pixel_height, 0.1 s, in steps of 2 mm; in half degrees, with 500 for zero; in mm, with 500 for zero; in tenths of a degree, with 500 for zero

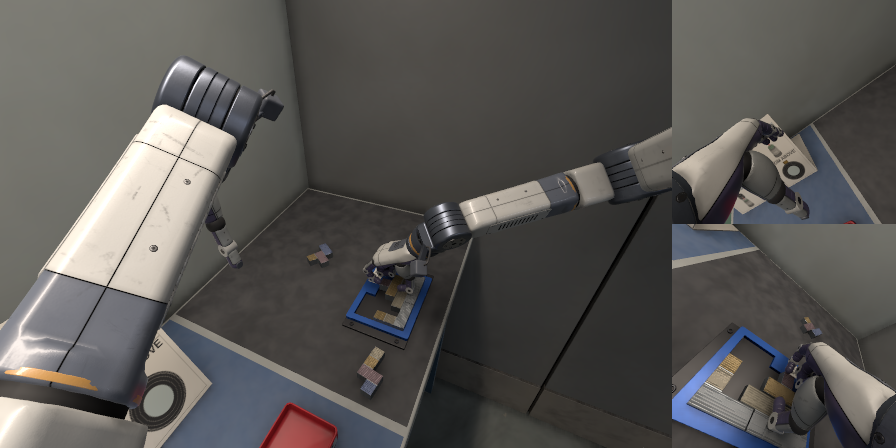R 85 599 543, 2 100 0, -88 2 48, 23, tips 17 20 108, 18 73 108, 6 45 63, -10 43 57, -20 38 54. L -198 291 346, 0 100 0, 89 0 -46, 96, tips 15 12 123, 21 -106 124, 4 -106 125, -13 -107 122, -28 -104 102. Base. Camera 1481, -4 60 80, 100 6 0

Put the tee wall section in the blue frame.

R389286440501501501485t501521492i502480491m500500500r500500499l501500500 L199246595 B500500500
